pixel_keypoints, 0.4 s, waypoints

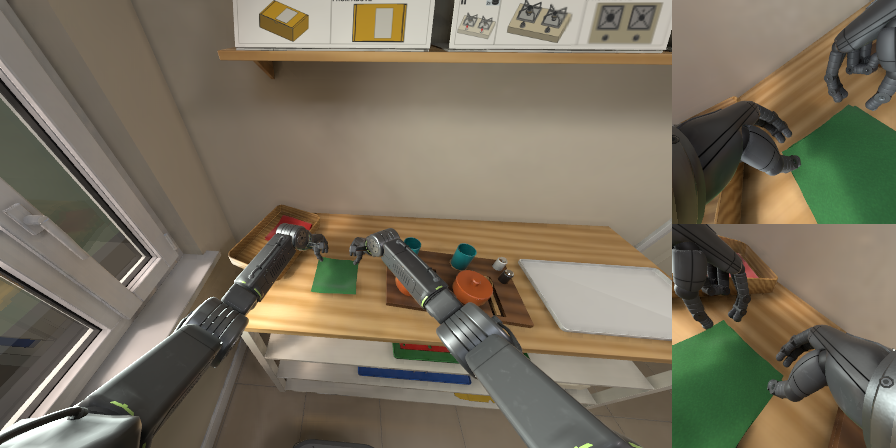R 65 120 796, -26 76 60, -11 -64 76, 27, tips 13 19 104, 20 59 105, 5 59 105, -9 34 55, -18 33 50. L -47 109 807, 25 78 58, -25 63 -74, 27, tips 13 -20 105, 20 -59 105, 6 -59 106, -8 -33 56, -18 -33 50. Base. Head 4 42. Camera 1528, 0 -74 -67

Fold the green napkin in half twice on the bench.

R532508465520552476518536474t500500500i500500500m500501500r500500500l500500499 L473501468482544482486533471t500500500i500500500m500500500r500500500l500500499
